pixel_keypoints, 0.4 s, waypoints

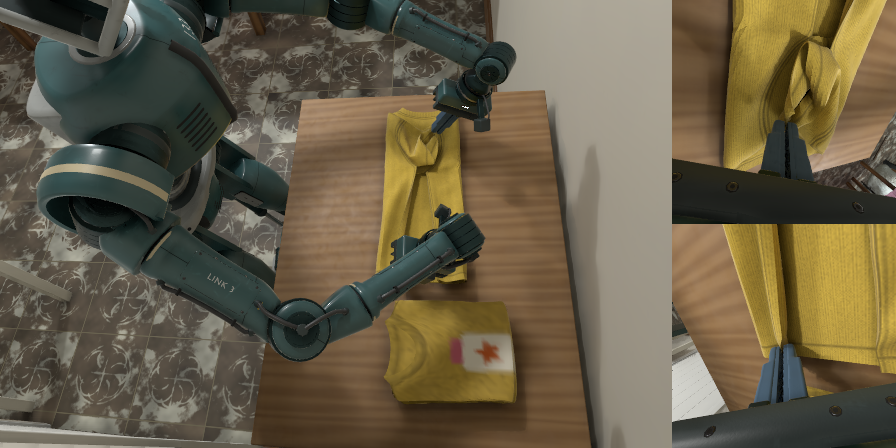R 122 95 937, -38 36 85, 92 24 31, 3. L 229 -217 1048, -32 38 87, -94 -21 -25, 2. Base. Camera 921, -16 -43 -89

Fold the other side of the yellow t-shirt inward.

R593542502556569502564571500 L632306502596353501607358503 B500500500
